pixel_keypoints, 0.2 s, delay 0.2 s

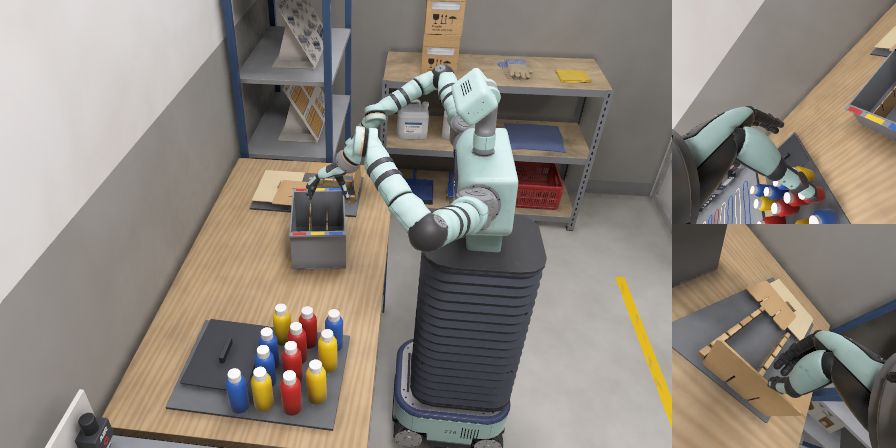R 73 -255 2275, 13 81 57, -98 2 20, 12, tips 13 27 105, 18 51 106, 3 52 106. L -19 -79 1585, 1 80 60, 99 7 -11, 81, tips 13 10 103, 18 -89 104, 3 -90 105. Base. Camera 1307, -1 -80 -60

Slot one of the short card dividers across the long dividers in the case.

R516367504520408505516407504m500500500 L491399500510457500474454500 B500500500
